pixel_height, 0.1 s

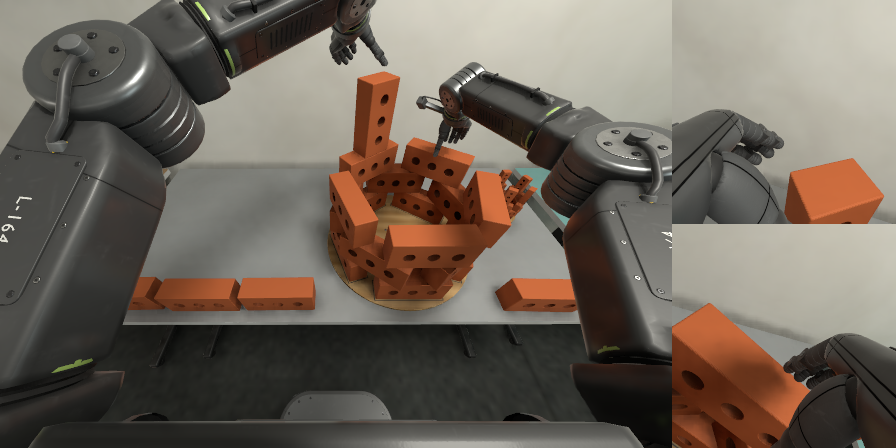R 306 342 594, 0 100 0, 59 0 81, 81, tips 13 -11 103, 18 88 105, 3 90 106, -10 90 102, -23 88 85. L 64 125 574, 57 71 42, 59 0 -81, 81, tips 13 11 103, 17 -89 104, 4 -89 105, -10 -90 102, -23 -88 86. Base. Head 0 49. Camera 659, 0 76 65, 100 0 0

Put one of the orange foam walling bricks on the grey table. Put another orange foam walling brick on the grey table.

R441145319500500500500t500500500i500500500m501500500l500500500 L365054536500500500500t500501500i500500500m500500500r500500500l500500500 B532488501
